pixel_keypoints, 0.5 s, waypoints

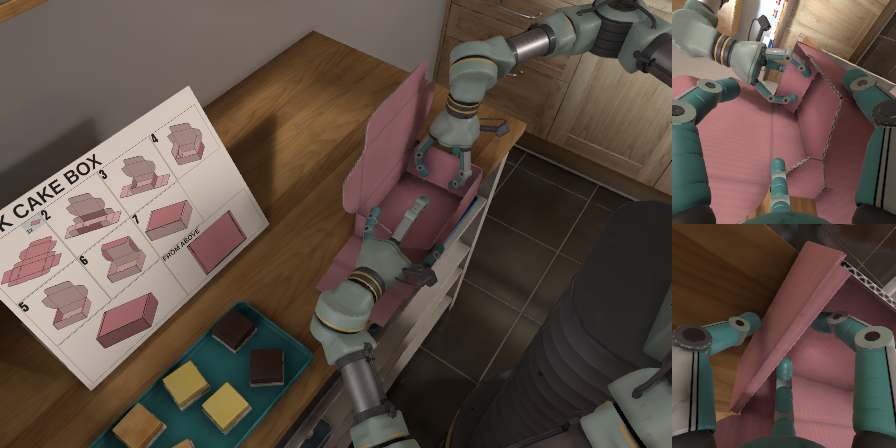R 220 -108 1094, -8 69 72, -54 58 -61, 54, tips 0 -34 147, 31 19 147, -31 18 147. L 137 -2 936, 55 -61 56, 64 75 19, 118, tips 0 67 149, 46 -27 146, -66 -47 147. Base. Camera 1686, 1 -62 -78

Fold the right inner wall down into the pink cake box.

R618353501612409500600433511t500507500i495496500m505497500 L542566504601543502550453505t500499500i500500500m492506499 B500500500
